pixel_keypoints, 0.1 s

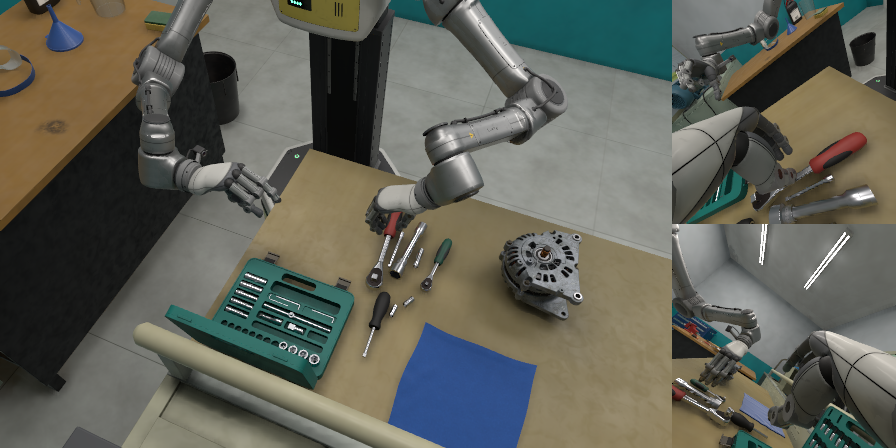R -140 -40 1019, 75 59 28, 54 -31 -78, 37, tips 13 14 134, 16 88 135, 6 47 80, -11 43 72. L 122 -1 1131, -2 59 80, 95 25 -16, 20, tips 16 -33 134, 25 -69 135, 6 -69 135, -11 -70 131. Camera 993, 1 -60 -80

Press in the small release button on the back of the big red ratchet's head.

R380412500422477502437460498t500500500i500500500m500500500r500500500 L560445500564501500544494501t500500500r500501500
